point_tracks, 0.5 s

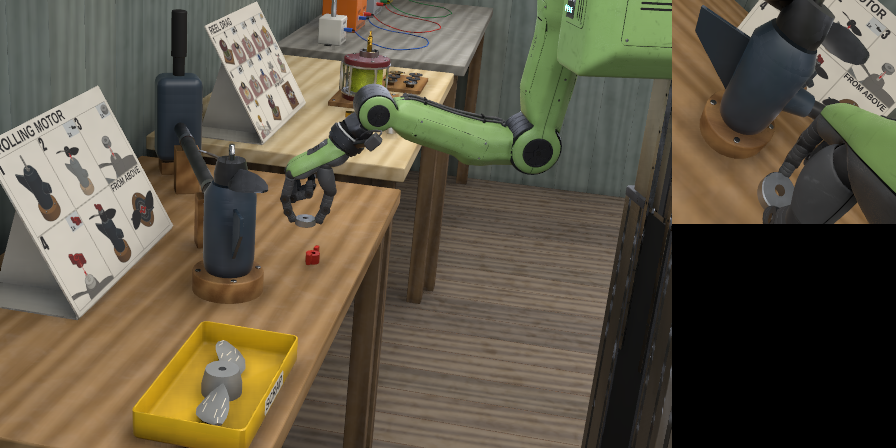R -52 -14 1749, -7 93 35, -100 -7 -3, 18, tips 15 24 124, 16 69 125, 7 44 63, -10 42 56. Base. Camera 726, 7 -93 -36
0: (308.9, 148.1, 1.707)
1: (315.5, 215.4, 1.750)
2: (293.8, 214.0, 1.749)
3: (0.015, 0.024, 0.124)
4: (0.016, 0.069, 0.125)
5: (0.007, 0.044, 0.063)
6: (-0.010, 0.042, 0.056)
base: (0.000, 0.000, 0.000)

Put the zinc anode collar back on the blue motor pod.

0: (288.1, 61.3, 1.630)
1: (291.4, 133.7, 1.673)
2: (277.6, 133.0, 1.671)
3: (0.016, 0.039, 0.120)
4: (0.017, 0.054, 0.121)
5: (0.007, 0.045, 0.062)
6: (-0.010, 0.043, 0.056)
